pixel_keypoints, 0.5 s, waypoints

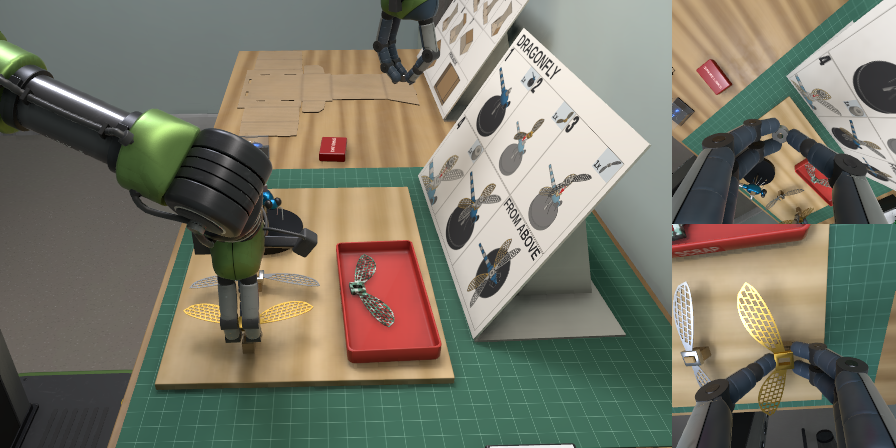R -105 113 729, 0 84 55, 5 55 -84, 15, tips 0 -16 144, 12 16 146, -12 15 146. L 108 -234 972, 0 84 55, 75 36 -55, 5, tips 0 11 144, 12 -13 146, -12 -9 145. Base. Camera 544, 0 -84 -54

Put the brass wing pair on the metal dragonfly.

R399426497409555487409570504t500511496i500490497m500491496 L572156500573276501562272499t500484492i500517493m500509496 B500500500
